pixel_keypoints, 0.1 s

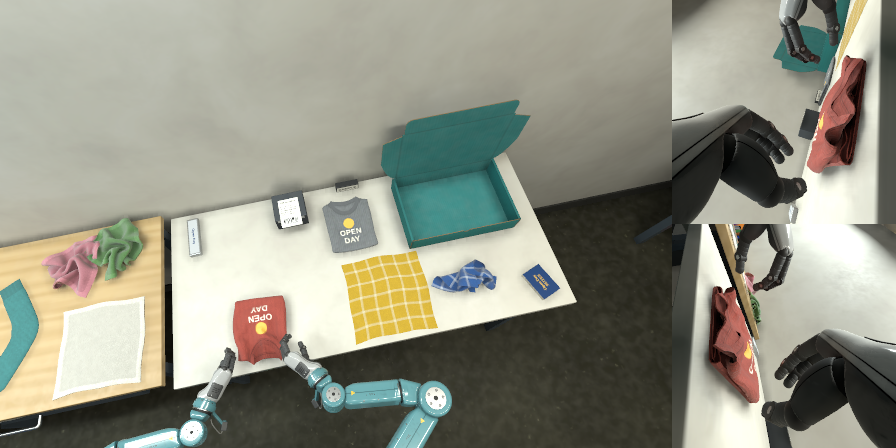R -134 379 1238, -17 -41 89, -83 -43 -36, 30, tips 15 24 124, 21 70 125, 4 69 125. L -349 427 1229, -11 -42 90, -54 79 30, 31, tips 15 -24 124, 21 -70 125, 4 -70 125. Base. Camera 1344, -5 -42 -90

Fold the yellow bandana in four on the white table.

R460710489464678492453670497t500500500i500500500 L380739489384707492392690495t500501500i500500500m500500500
